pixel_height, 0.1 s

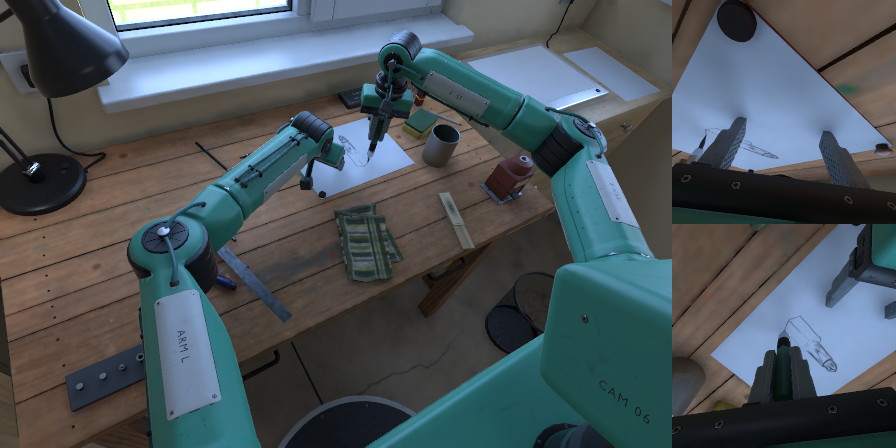R 185 599 719, 0 100 0, -100 0 3, 14. L 68 681 699, 22 82 52, -92 0 39, 79. Base. Camera 699, 11 80 59, 99 -14 0

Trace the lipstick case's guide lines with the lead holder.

R374134098500500500486 L323160013499500500501 B500500500
